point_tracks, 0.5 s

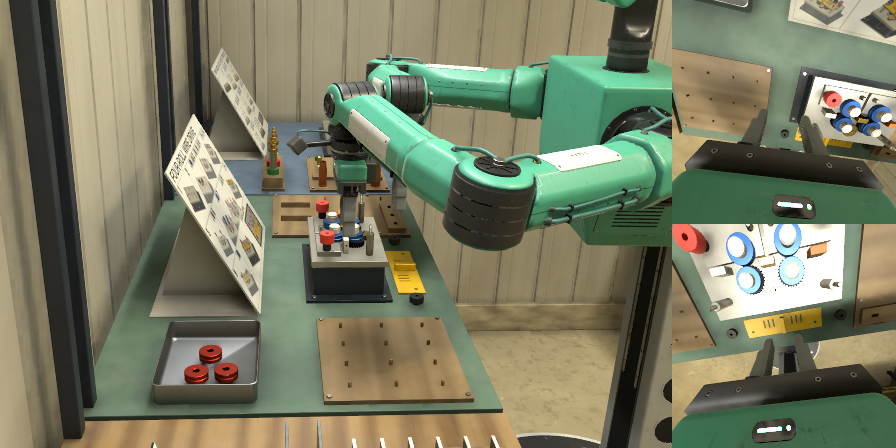R 122 -45 1483, -3 93 36, -7 -36 93, 30. L 19 0 1307, -3 93 36, -7 -36 93, 48. Base. Camera 633, 3 -93 -36
0: (401.3, 139.9, 1.439)
1: (399.5, 204.1, 1.459)
2: (395.8, 195.6, 1.506)
10: (348.9, 155.4, 1.264)
11: (344.6, 215.7, 1.339)
12: (347.9, 230.1, 1.276)
base: (0.000, 0.000, 0.000)

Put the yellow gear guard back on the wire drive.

0: (408.2, 185.2, 1.470)
1: (406.7, 247.5, 1.490)
2: (402.8, 237.8, 1.536)
10: (348.5, 155.6, 1.264)
11: (344.2, 215.9, 1.339)
12: (347.5, 230.3, 1.276)
